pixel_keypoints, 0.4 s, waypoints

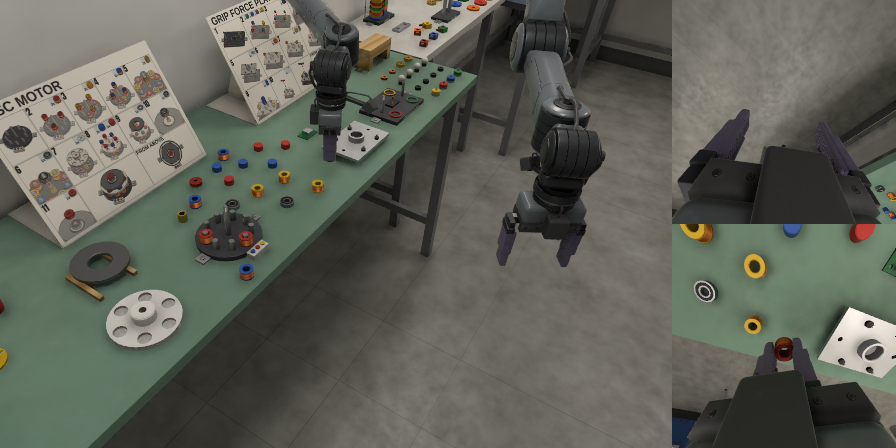R -14 -170 1288, -3 76 65, 5 -65 76, 25. L 335 54 936, -3 76 65, -100 -2 -2, 94. Base. Camera 788, 3 -76 -65

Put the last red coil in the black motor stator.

R440352436441431441444416438 L714464500 B500500500
